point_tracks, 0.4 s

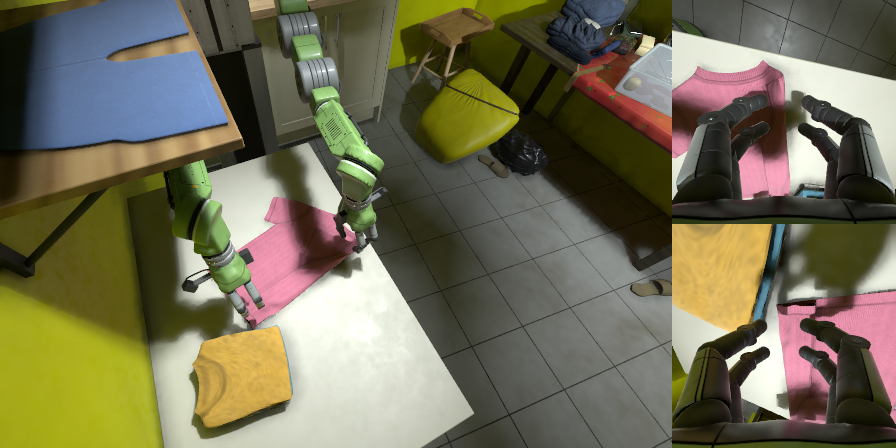R -204 176 720, 16 73 66, -56 -48 67, 36, tips 18 -26 147, 18 26 147, -18 26 146, -18 -26 146. L 50 35 823, 1 58 81, 58 66 -48, 36, tips 18 26 147, 18 -26 147, -18 -26 146, -18 26 147. Base. Camera 792, 2 -55 -84
0: (226.3, 265.9, 0.641)
1: (251.1, 307.3, 0.702)
2: (242.1, 291.6, 0.739)
3: (0.018, -0.026, 0.147)
4: (0.018, 0.026, 0.147)
5: (-0.018, 0.026, 0.146)
6: (-0.018, -0.026, 0.146)
10: (355.9, 208.0, 0.725)
11: (360.5, 243.7, 0.809)
12: (347.4, 229.2, 0.836)
13: (0.018, 0.026, 0.147)
14: (0.018, -0.026, 0.147)
15: (-0.018, -0.026, 0.146)
16: (-0.018, 0.026, 0.147)
base: (0.000, 0.000, 0.000)

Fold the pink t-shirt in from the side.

0: (225.4, 264.4, 0.644)
1: (249.5, 304.6, 0.707)
2: (241.6, 290.9, 0.740)
3: (0.018, -0.022, 0.147)
4: (0.018, 0.022, 0.147)
5: (-0.018, 0.023, 0.146)
6: (-0.018, -0.023, 0.146)
10: (352.3, 206.1, 0.728)
11: (356.5, 240.8, 0.814)
12: (344.9, 228.1, 0.838)
13: (0.018, 0.023, 0.146)
14: (0.018, -0.022, 0.146)
15: (-0.018, -0.022, 0.146)
16: (-0.018, 0.022, 0.146)
